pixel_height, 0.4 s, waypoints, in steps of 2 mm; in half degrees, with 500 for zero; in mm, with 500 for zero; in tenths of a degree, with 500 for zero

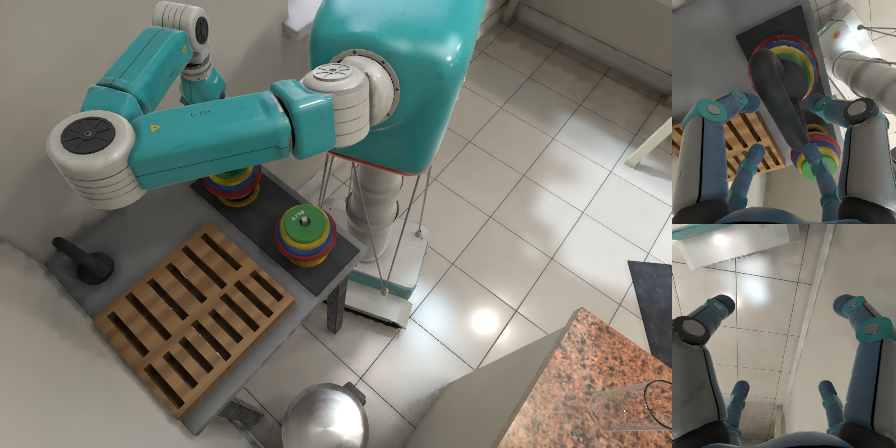R 110 1002 1042, 0 100 0, -22 0 98, 109, tips 0 -61 123, 61 0 123, 0 62 124, -61 0 123. L -241 654 594, 0 100 0, 31 0 95, 58, tips 0 36 123, 36 0 123, 0 -36 123, -36 0 123. Base. Camera 1670, 2 88 47, 100 -2 0

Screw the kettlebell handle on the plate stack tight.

R362090334500500500499t500500500i500500500m500500500r500500500 L213118508500403500500t500501500i500500500m500499500 B500500500
